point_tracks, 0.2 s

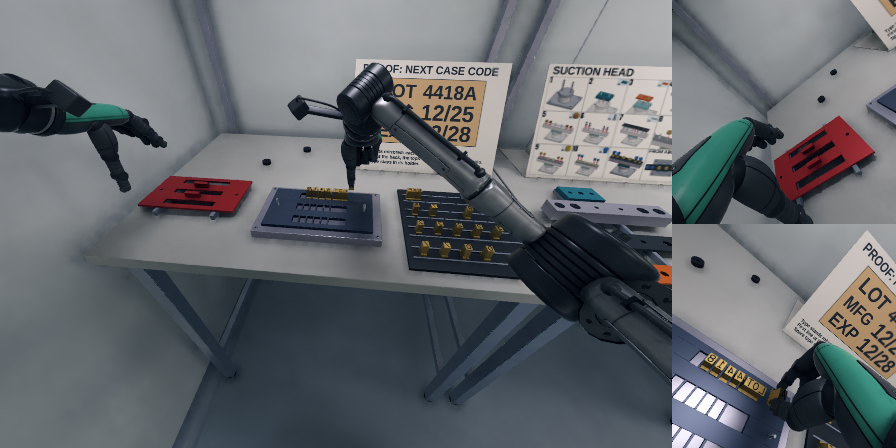R 35 -104 550, -1 75 66, 11 -66 74, 2, tips 15 34 124, 16 57 125, 7 44 63, -10 42 56, -22 42 51. L -358 -115 455, 2 56 83, -11 82 -56, 96, tips 15 12 123, 21 -106 124, 4 -106 125, -13 -107 122, -28 -104 102. Base. Camera 372, 1 -74 -67
0: (353.8, 121.8, 0.470)
1: (350.4, 179.2, 0.541)
2: (351.0, 174.0, 0.558)
3: (0.015, 0.034, 0.124)
4: (0.016, 0.057, 0.125)
5: (0.007, 0.044, 0.063)
6: (-0.010, 0.042, 0.056)
7: (-0.022, 0.042, 0.051)
10: (86.3, 96.9, 0.356)
11: (123.1, 183.9, 0.422)
12: (157.5, 141.1, 0.487)
13: (0.015, 0.012, 0.123)
14: (0.021, -0.106, 0.124)
15: (0.004, -0.106, 0.125)
16: (-0.013, -0.107, 0.122)
17: (-0.028, -0.104, 0.102)
base: (0.000, 0.000, 0.000)

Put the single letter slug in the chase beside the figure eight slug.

0: (326.8, 119.8, 0.475)
1: (326.9, 176.5, 0.548)
2: (328.0, 171.9, 0.562)
3: (0.016, 0.048, 0.119)
4: (0.018, 0.045, 0.120)
5: (0.007, 0.045, 0.063)
7: (-0.021, 0.041, 0.052)
10: (86.1, 96.9, 0.355)
11: (123.0, 183.9, 0.422)
12: (157.5, 141.0, 0.487)
